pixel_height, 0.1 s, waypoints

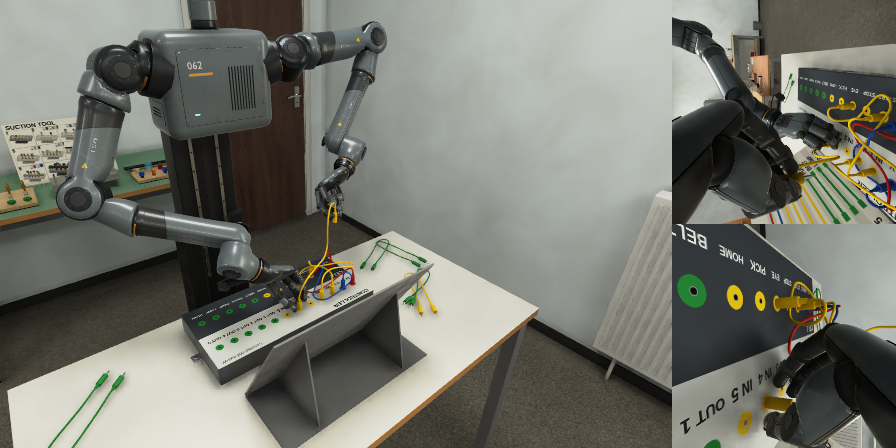R -93 687 857, 59 77 -25, 36 2 93, 25, tips 17 26 123, 25 67 124, 6 67 124, -13 40 67. L 3 512 1036, 24 67 -70, 95 1 32, 5, tips 17 -34 124, 24 -55 124, 6 -56 125, -13 -42 58. Base. Camera 763, 1 46 89, 100 -2 0

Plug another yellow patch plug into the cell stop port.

R292297087500500500501t500501500i500504501m500500500r500500500 L333213252501501499495t501493498i500502499m500505498r500500500 B500500500
